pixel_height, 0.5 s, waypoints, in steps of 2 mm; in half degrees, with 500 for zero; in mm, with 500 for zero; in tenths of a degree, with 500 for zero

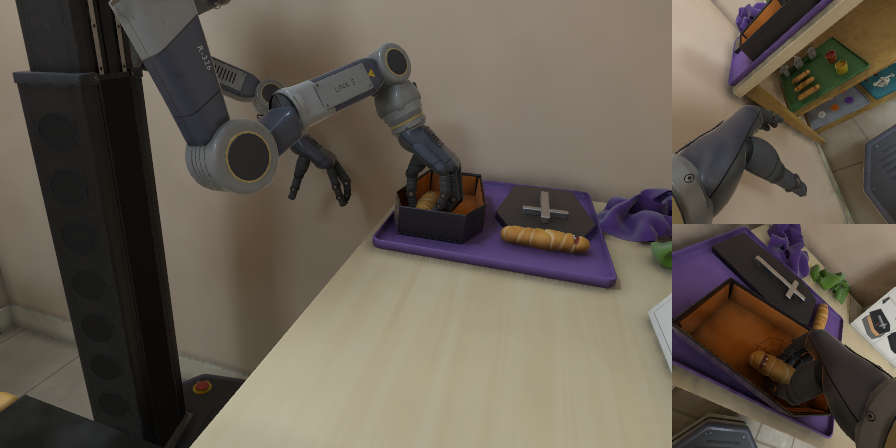R 163 274 766, -11 99 5, 92 12 -37, 30, tips 15 23 125, 21 67 126, 4 68 125, -12 68 121, -28 66 109. L -35 340 989, 0 100 0, -96 0 27, 96, tips 15 12 123, 21 -106 124, 4 -106 125, -13 -107 122, -28 -104 102. Base. Camera 1102, 1 38 93, 100 -2 0

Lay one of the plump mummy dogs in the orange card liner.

R427205414500500500513t500495500i500510500m500505500r500506500l500512500 L317197381 B500500500
